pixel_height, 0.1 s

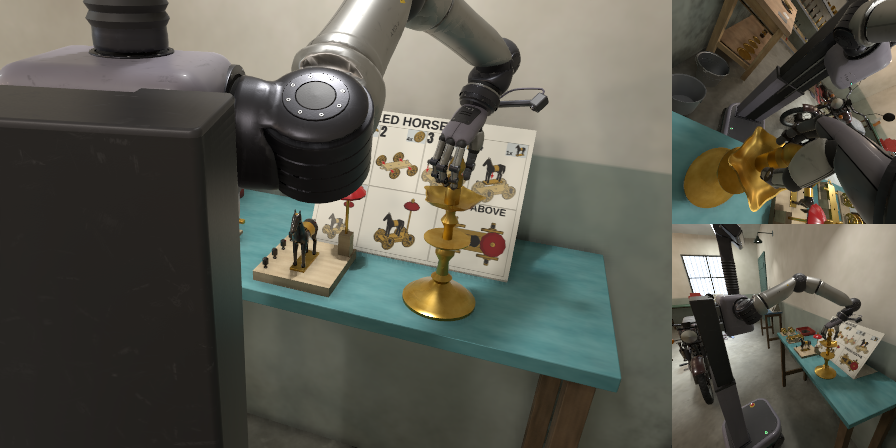R 214 325 849, 0 100 1, -67 1 -74, 35, tips 13 15 105, 18 63 106, 3 63 105, -10 64 102. Base. Camera 566, 2 44 90, 100 -4 0

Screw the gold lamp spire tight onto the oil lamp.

R457176241499473500501t500500500i500500500m500499500r500500500 B500500500
